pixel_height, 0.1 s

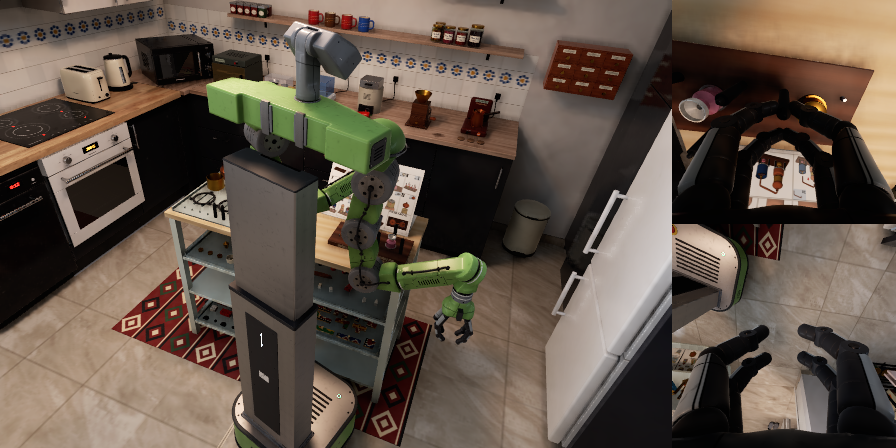R 418 1017 875, -2 100 -10, 98 0 -18, 31, tips 18 -24 147, 18 23 146, -18 24 147, -18 -24 146. L 178 1010 1435, 1 100 1, -96 0 27, 8, tips 19 11 145, 18 -13 145, -18 -5 146, -18 4 146. Base. Camera 1109, 3 58 82, 100 -6 0

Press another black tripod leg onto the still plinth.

R449334092500500500499t500500500i500499500m500500500r500500500 L363225094500500500492t500473484i500539474m500540470r500460469 B500500500
